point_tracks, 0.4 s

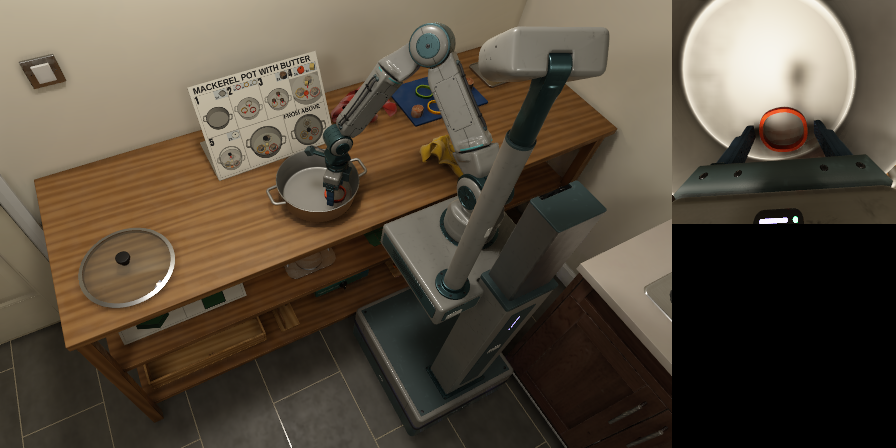R -3 -103 1537, -3 59 81, 31 -76 57, 84. Base. Camera 1207, 3 -58 -81
0: (335.5, 164.3, 1.440)
1: (328.9, 202.4, 1.507)
2: (339.2, 178.5, 1.566)
base: (0.000, 0.000, 0.000)

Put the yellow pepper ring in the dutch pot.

0: (336.2, 157.3, 1.415)
1: (329.4, 196.4, 1.483)
2: (339.8, 172.4, 1.541)
